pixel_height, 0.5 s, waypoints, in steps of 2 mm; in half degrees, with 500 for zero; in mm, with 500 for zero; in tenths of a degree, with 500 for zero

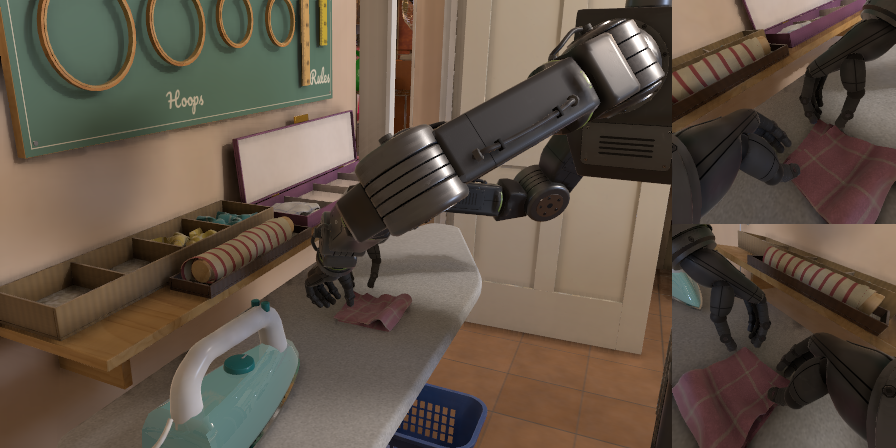R 46 445 1033, 1 90 -43, -100 5 8, 24, tips 13 21 105, 18 58 105, 3 57 105, -11 58 102, -24 59 92. L 9 446 962, 33 91 24, 70 -7 -72, 24, tips 12 -21 105, 18 -58 106, 3 -58 105, -11 -58 102, -23 -59 92. Base. Camera 1366, 0 30 95, 100 0 0

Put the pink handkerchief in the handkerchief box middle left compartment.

R361264474500500500502t500499500i500501500m500501500r500500500l500502500 L333285475500500500502t500501500i500500500m500499500r500499500l500499500 B500500500
